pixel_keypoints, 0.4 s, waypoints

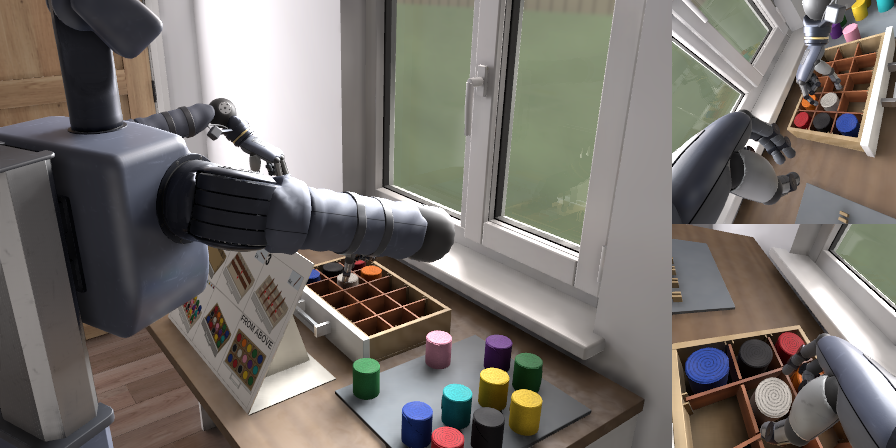R 31 108 1489, -23 87 44, 23 -39 89, 44, tips 13 3 124, 14 79 125, 7 45 63, -10 43 56, -22 41 51. L -162 -86 1562, 10 93 36, -97 1 24, 16, tips 15 -31 125, 24 -62 125, 7 -63 125, -10 -40 66, -21 -39 60. Camera 753, -2 -93 -38

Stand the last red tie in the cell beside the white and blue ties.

R532491453517568456522551453t500506500i504501500m500500500r500500500l501499501 L428377500429447499440447501t500500500i500500500m500499501r500500500l500500500
